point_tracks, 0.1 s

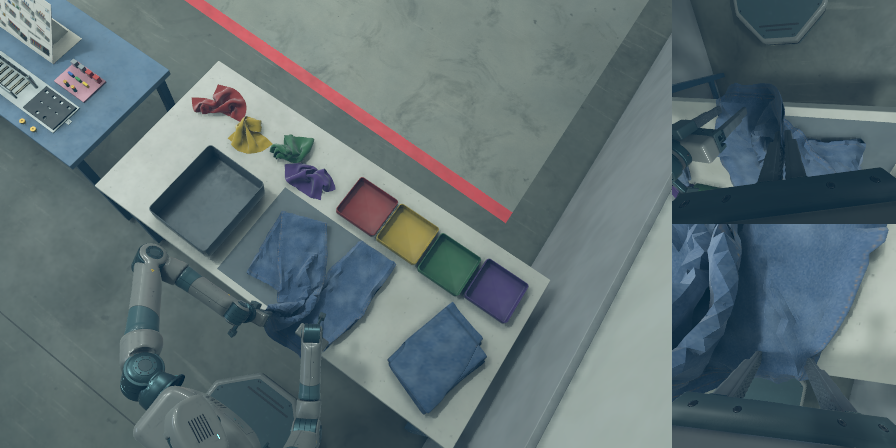R -99 488 2118, -5 34 94, 82 56 -16, 80. L -269 353 2019, 29 18 94, -86 -39 34, 5. Base. Camera 2976, 5 -34 -94
0: (311.0, 337.7, 2.005)
1: (301.2, 334.3, 2.126)
2: (320.8, 348.8, 2.110)
10: (253.1, 312.5, 1.906)
11: (264.0, 311.4, 2.023)
12: (269.2, 314.3, 2.014)
base: (0.000, 0.000, 0.000)

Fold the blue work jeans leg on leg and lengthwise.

0: (311.4, 337.2, 2.007)
1: (301.6, 333.8, 2.128)
2: (321.2, 348.2, 2.111)
10: (253.1, 312.4, 1.906)
11: (263.9, 311.3, 2.023)
12: (269.4, 314.3, 2.014)
